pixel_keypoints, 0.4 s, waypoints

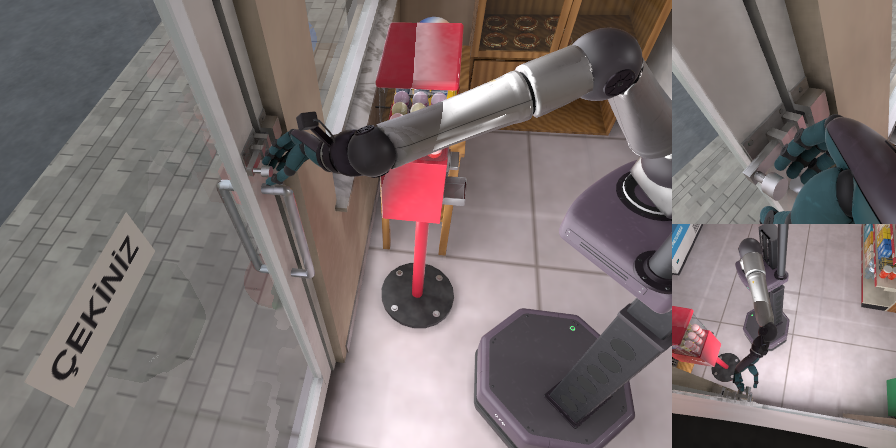R -122 -101 861, -73 50 46, -15 -77 62, 36, tips 15 21 125, 21 72 125, 4 72 126, -12 72 122, -28 75 110. Camera 1971, -10 -60 -79

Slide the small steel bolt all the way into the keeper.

R480361504434424515434410494t500511500i500490500m500490500r500487500l500488500
